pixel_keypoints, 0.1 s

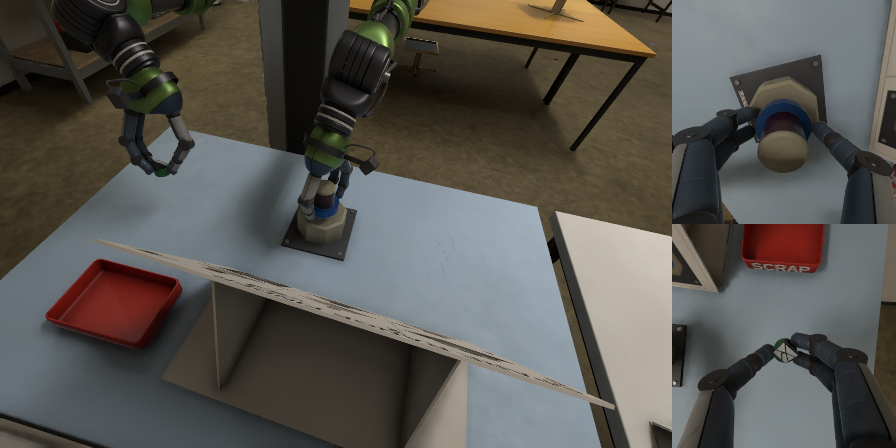R -303 -103 555, -10 89 43, -99 -10 -3, 17, tips 0 -18 145, 12 16 146, -12 16 146. L -23 -43 593, -9 66 75, -52 61 -60, 63, tips 0 41 146, 12 -39 147, -12 -39 146. Base. Camera 1316, 9 -66 -75

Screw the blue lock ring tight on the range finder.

R316299500332411499319409500t500510497i500491497m500491497 L491384500475483504497447498t500500500i500499500m500500500 B500500500
